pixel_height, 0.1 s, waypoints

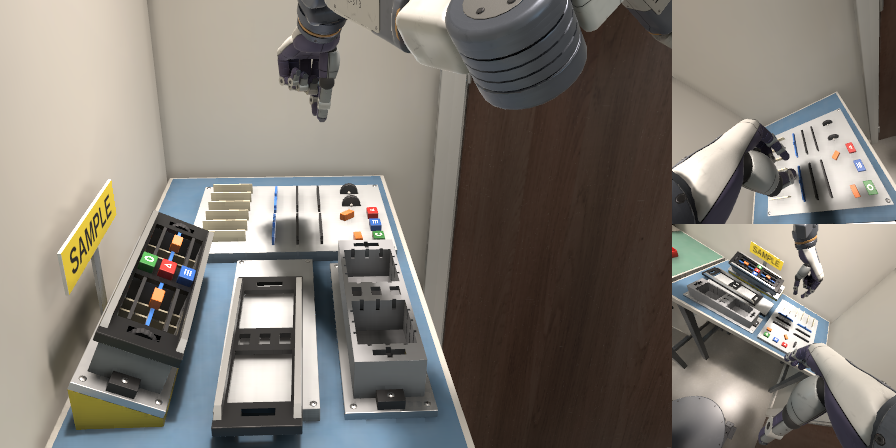R 307 232 1002, 13 98 -16, -99 13 -4, 96, tips 15 -12 123, 21 106 124, 4 106 125, -13 107 122, -28 104 102. L -23 266 941, 1 100 0, 31 0 -95, 6, tips 15 -31 124, 15 -61 126, 6 -44 74, -10 -40 66, -21 -39 60. Base. Camera 470, 0 44 90, 100 -1 0

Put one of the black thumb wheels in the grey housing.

R531078238500501500500 L318108205500499500499i500499500m501500500r500500500l500501500 B502498444
